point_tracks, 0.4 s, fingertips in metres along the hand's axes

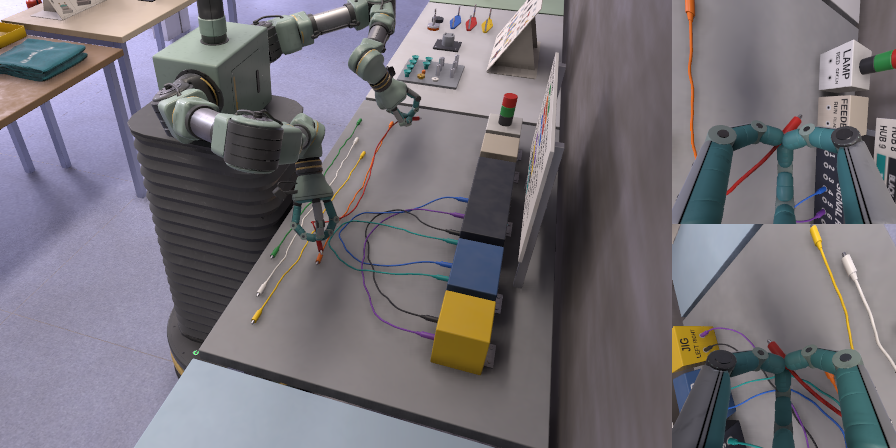R -38 38 1230, 13 99 6, -19 -3 98, 2, tips 0 -7 130, 9 4 132, -9 4 132. L 215 -304 1600, 58 51 64, 75 -64 -17, 2, tips 0 7 130, 9 -4 133, -9 -3 133. Base. Camera 896, 1 -78 -62
0: (310.6, 186.5, 1.223)
1: (318.6, 240.4, 1.219)
2: (317.0, 239.7, 1.241)
3 thumb: (0.000, -0.007, 0.130)
4 index: (0.009, 0.004, 0.132)
5 middle: (-0.009, 0.004, 0.132)
10: (387.9, 90.5, 1.524)
11: (412.1, 115.4, 1.598)
12: (406.3, 120.5, 1.602)
13 thumb: (0.000, 0.007, 0.130)
14 index: (0.009, -0.004, 0.133)
15 middle: (-0.009, -0.003, 0.133)
base: (0.000, 0.000, 0.000)

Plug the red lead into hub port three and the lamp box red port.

0: (312.0, 153.7, 1.298)
1: (319.5, 204.4, 1.295)
2: (318.1, 204.4, 1.314)
3 thumb: (0.000, -0.004, 0.127)
4 index: (-0.001, -0.001, 0.124)
5 middle: (0.002, -0.001, 0.124)
10: (401.0, 82.7, 1.551)
11: (426.2, 108.8, 1.616)
12: (420.6, 113.1, 1.622)
13 thumb: (0.000, 0.004, 0.128)
14 index: (-0.002, 0.001, 0.124)
15 middle: (0.002, 0.001, 0.124)
